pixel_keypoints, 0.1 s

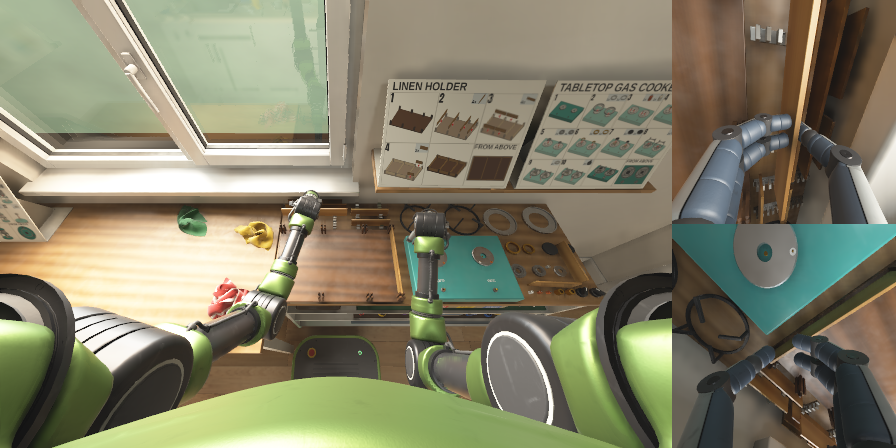R 301 43 849, 0 41 91, -57 75 -34, 19, tips 0 -19 145, 12 18 146, -12 18 147. L -96 -54 987, 0 27 96, 0 -96 27, 0, tips 0 15 148, 12 0 140, -12 0 140. Base. Head 0 58. Camera 1688, 0 -53 -85

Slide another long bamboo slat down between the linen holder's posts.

R600498486588513486585521490t500500500i500501500m500500500 L474464479477476481477483481t500472486i500516489m500516489 B500500500
